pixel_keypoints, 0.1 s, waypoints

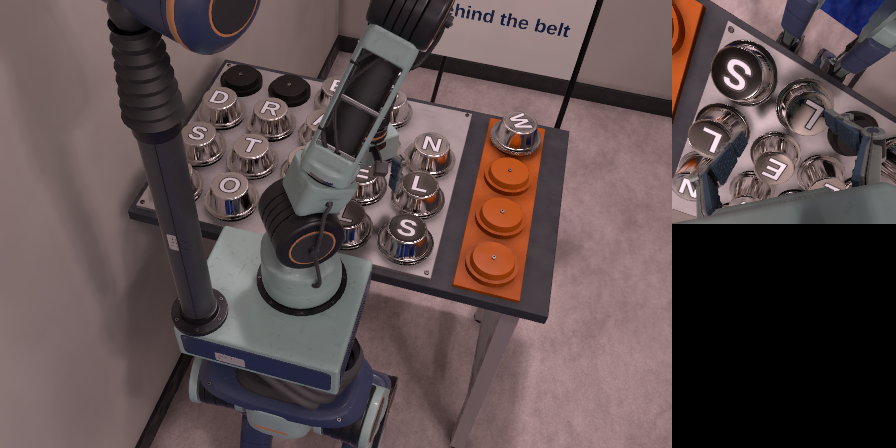R 58 -53 1410, -2 64 77, -88 35 -31, 126. Base. Camera 1127, 3 -64 -77

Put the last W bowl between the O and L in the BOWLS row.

R591351542617408530551420548 B501500500
